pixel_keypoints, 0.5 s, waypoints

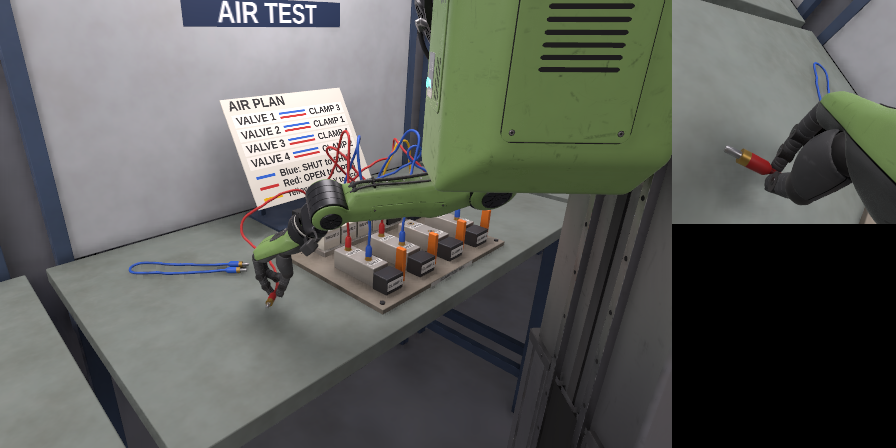R -117 126 894, 1 86 51, -95 -16 28, 0, tips 19 38 125, 21 57 126, 6 33 91, -12 87 122. Base. Camera 1361, 0 -92 -39

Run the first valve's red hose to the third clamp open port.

R434513505441598490430593496t500504499i500496499m500500500r500500500 B500500500
